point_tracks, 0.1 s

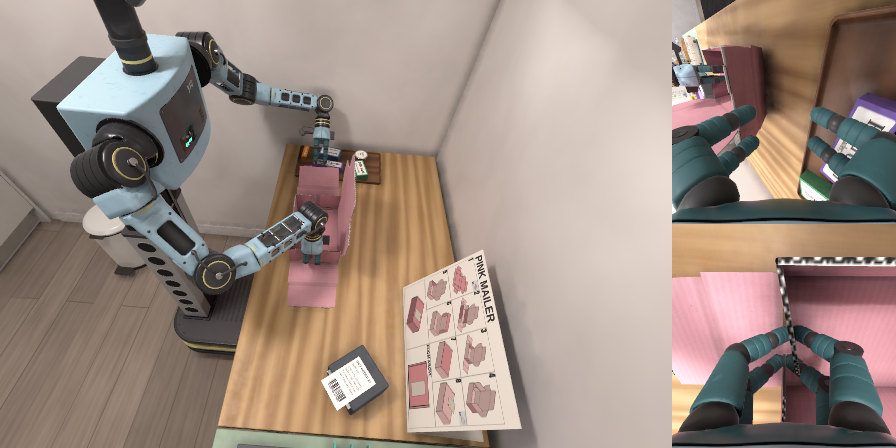R -80 113 1074, -7 61 79, 0 -79 61, 0, tips 19 1 127, 19 15 130, -19 7 130, -19 -7 130. L -62 -243 1277, -6 100 7, -4 -8 100, 51, tips 18 33 118, 19 -35 120, -19 -35 120, -19 34 119. Base. Camera 950, 6 -61 -79
0: (311.4, 236.2, 0.980)
1: (310.9, 259.7, 1.068)
2: (311.2, 254.5, 1.080)
3: (0.019, 0.001, 0.127)
4: (0.019, 0.015, 0.130)
5: (-0.019, 0.007, 0.130)
6: (-0.019, -0.007, 0.130)
10: (321.1, 130.6, 1.268)
11: (319.4, 162.4, 1.312)
12: (319.2, 160.4, 1.241)
13: (0.018, 0.033, 0.118)
14: (0.019, -0.035, 0.120)
15: (-0.019, -0.035, 0.120)
16: (-0.019, 0.034, 0.119)
base: (0.000, 0.000, 0.000)

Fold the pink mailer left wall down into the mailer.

0: (311.4, 236.6, 0.981)
1: (311.0, 260.0, 1.070)
2: (311.2, 254.9, 1.082)
3: (0.019, 0.010, 0.122)
4: (0.019, 0.005, 0.127)
5: (-0.019, -0.004, 0.125)
6: (-0.019, 0.005, 0.124)
10: (320.9, 140.5, 1.282)
11: (319.2, 172.0, 1.305)
12: (319.2, 168.5, 1.243)
13: (0.018, 0.029, 0.116)
14: (0.019, -0.028, 0.116)
15: (-0.019, -0.028, 0.116)
16: (-0.019, 0.027, 0.116)
